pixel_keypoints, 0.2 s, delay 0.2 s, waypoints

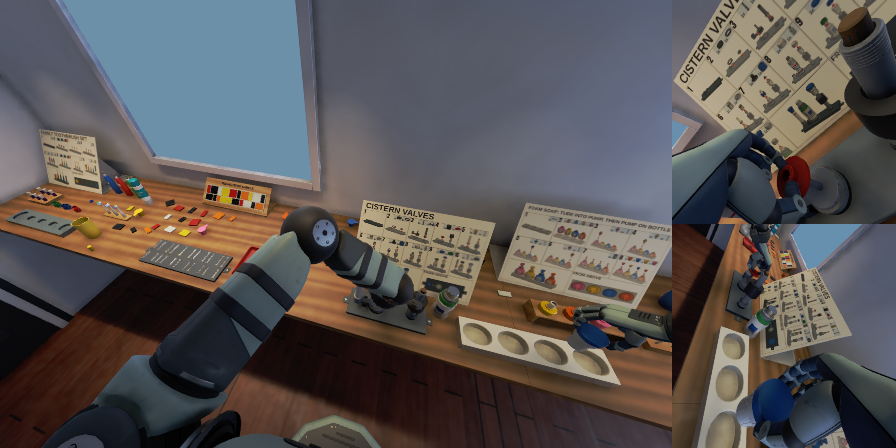R 591 253 511, 0 72 69, -56 -57 60, 46, tips 12 11 104, 17 69 105, 4 70 105, -11 63 102. L 136 219 712, 1 72 70, -8 70 -71, 8, tips 14 -24 91, 15 -52 91, 5 -38 52, -8 -36 47. Base. Head 16 44. Camera 752, 0 -72 -70

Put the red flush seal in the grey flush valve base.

R805628501770678509741648493t501522496i499489499m499492498r501498499 L547571514541607516541599507t501486494i504516489m500500501r500501501 B500501500
